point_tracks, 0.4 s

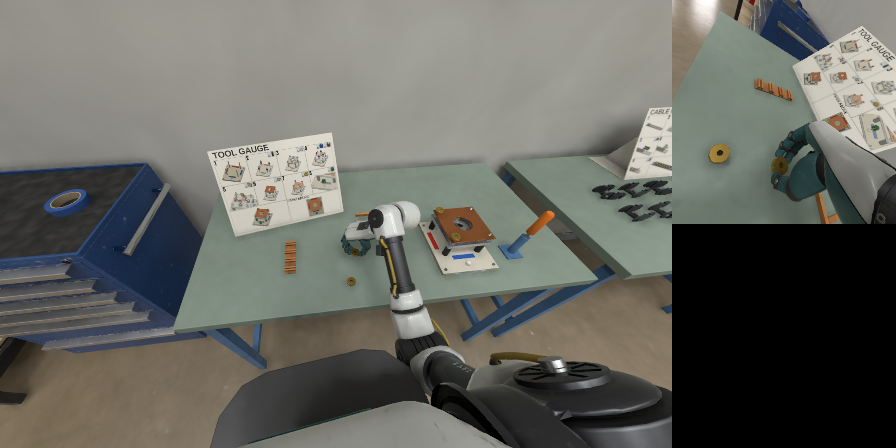R 63 89 727, 0 66 75, -92 -29 26, 20, tips 15 29 124, 24 64 125, 6 63 124, -10 40 61, -21 40 55. Base. Head -12 48. Camera 1503, 0 -66 -75
0: (357.0, 226.5, 0.637)
1: (360.2, 252.3, 0.722)
2: (348.6, 248.3, 0.732)
3: (0.015, 0.029, 0.124)
4: (0.024, 0.064, 0.125)
5: (0.006, 0.063, 0.124)
6: (-0.010, 0.040, 0.061)
7: (-0.021, 0.040, 0.055)
base: (0.000, 0.000, 0.000)
head: (-0.210, 0.838)

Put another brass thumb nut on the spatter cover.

0: (382.2, 201.4, 0.644)
1: (380.2, 228.9, 0.732)
2: (372.7, 227.3, 0.737)
3: (0.017, 0.049, 0.118)
4: (0.022, 0.053, 0.122)
5: (0.006, 0.056, 0.122)
6: (-0.010, 0.041, 0.057)
7: (-0.021, 0.041, 0.052)
